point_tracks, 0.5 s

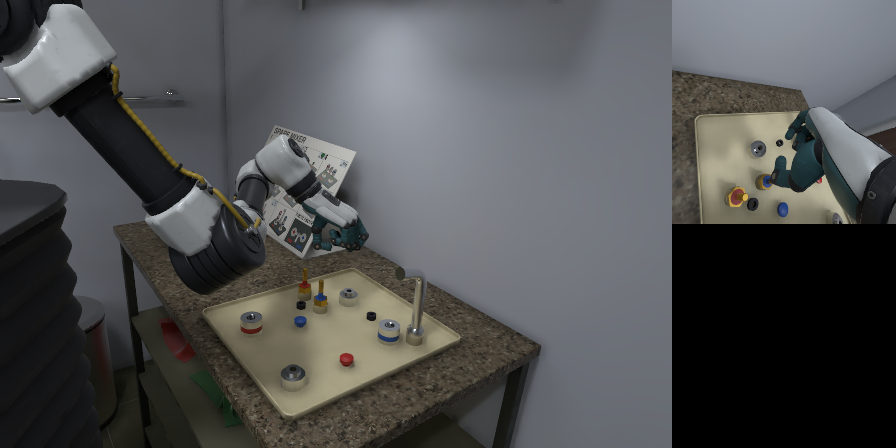R 6 59 946, 1 93 36, 99 4 -11, 16, tips 17 25 107, 17 69 108, 6 44 74, -10 40 66, -21 39 59. Base. Camera 512, 5 -93 -36
0: (337.8, 195.4, 0.903)
1: (329.2, 251.8, 0.949)
2: (347.0, 252.5, 0.944)
3: (0.017, 0.025, 0.107)
4: (0.017, 0.069, 0.108)
5: (0.006, 0.044, 0.074)
6: (-0.010, 0.040, 0.066)
7: (-0.021, 0.039, 0.059)
base: (0.000, 0.000, 0.000)

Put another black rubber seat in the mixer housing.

0: (373.7, 227.9, 0.868)
1: (363.4, 284.3, 0.916)
2: (381.1, 288.1, 0.901)
6: (-0.010, 0.040, 0.065)
